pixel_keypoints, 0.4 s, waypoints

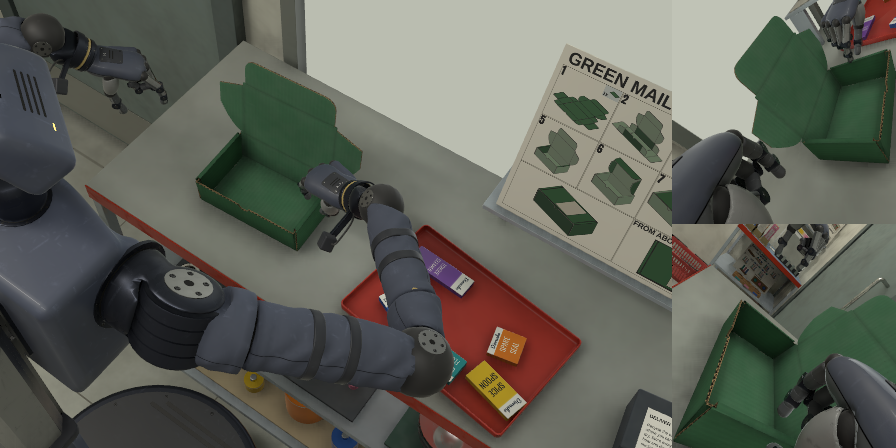R -37 -39 1580, -14 28 95, -69 -72 11, 14, tips 13 27 124, 15 68 125, 7 44 65, -10 41 58, -22 41 52. L -359 -224 1600, 16 53 83, -97 22 5, 41, tips 15 -9 125, 15 -85 125, 6 -44 74, -10 -40 66, -21 -39 59. Base. Camera 1370, 1 -56 -83

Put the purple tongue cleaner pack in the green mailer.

R499423478496482474484451480t503492500i500507500m499499508r500499506l501498506 L283252500289325500324313500t500500500i500500500m500500500r500500499l500500500 B500500500
